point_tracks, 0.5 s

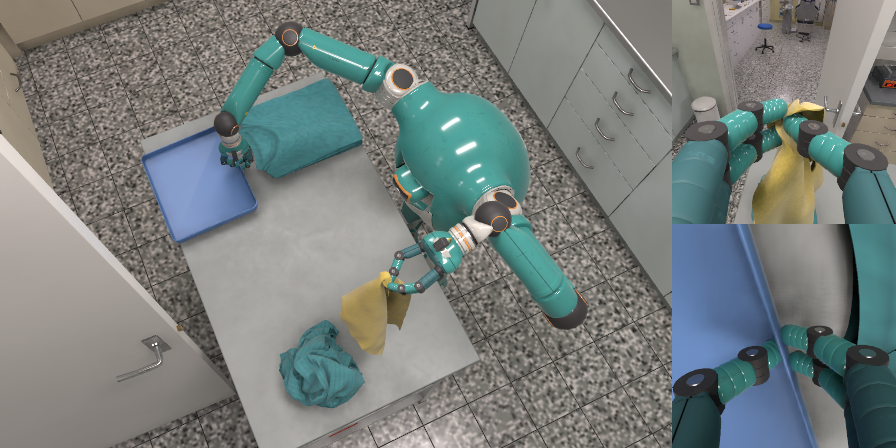R -309 -191 2014, 1 40 92, 98 -20 8, 0, tips 0 -7 143, 12 5 145, -12 10 145. L 117 118 1272, -83 55 5, -50 -79 35, 0, tips 0 8 146, 12 -6 148, -12 -6 147. Base. Camera 1794, -1 -40 -92
0: (232.0, 143.9, 1.904)
1: (234.8, 163.8, 2.013)
2: (241.0, 162.6, 2.015)
3: (0.000, -0.007, 0.143)
4: (0.012, 0.005, 0.145)
5: (-0.012, 0.010, 0.145)
10: (443.6, 249.1, 1.266)
11: (390.6, 277.5, 1.276)
12: (395.9, 285.7, 1.269)
13: (0.000, 0.008, 0.146)
14: (0.012, -0.006, 0.148)
15: (-0.012, -0.006, 0.147)
base: (0.000, 0.000, 0.000)

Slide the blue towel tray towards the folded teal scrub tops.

0: (227.5, 132.4, 1.921)
1: (230.2, 152.9, 2.030)
2: (236.4, 151.7, 2.032)
3: (0.000, 0.012, 0.132)
4: (0.012, -0.005, 0.140)
5: (-0.012, -0.010, 0.136)
10: (443.8, 248.8, 1.266)
11: (390.7, 277.2, 1.276)
12: (396.1, 285.6, 1.269)
13: (0.000, -0.011, 0.136)
14: (0.012, 0.010, 0.140)
15: (-0.012, 0.008, 0.140)
